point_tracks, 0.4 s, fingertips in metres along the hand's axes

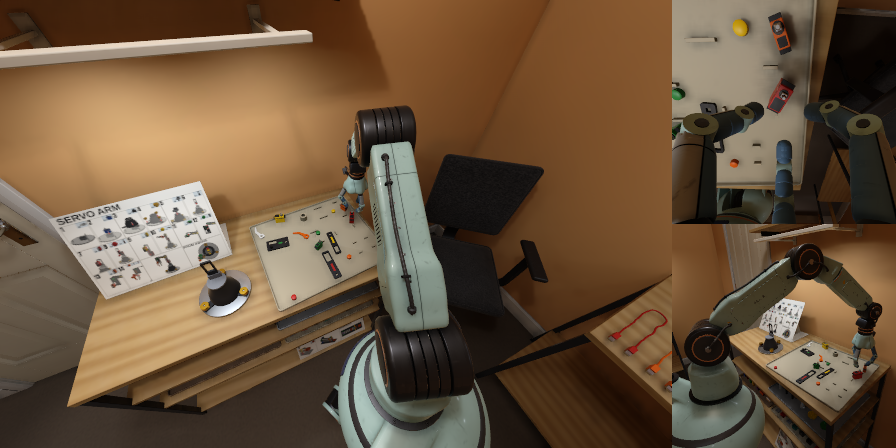R 77 -82 948, 0 66 75, 100 4 -4, 46, tips 0 -31 147, 27 16 146, -26 16 147. Base. Head -48 48. Camera 1553, 0 -67 -74
0: (355.0, 180.8, 0.858)
1: (345.3, 203.3, 0.949)
2: (360.9, 204.0, 0.947)
3 thumb: (0.000, -0.031, 0.147)
4 index: (0.027, 0.016, 0.146)
5 middle: (-0.026, 0.016, 0.147)
base: (0.000, 0.000, 0.000)
head: (-0.839, 0.839)

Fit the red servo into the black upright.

0: (354.7, 182.8, 0.864)
1: (345.1, 204.9, 0.955)
2: (360.7, 205.5, 0.953)
4 index: (0.026, 0.016, 0.146)
5 middle: (-0.027, 0.015, 0.147)
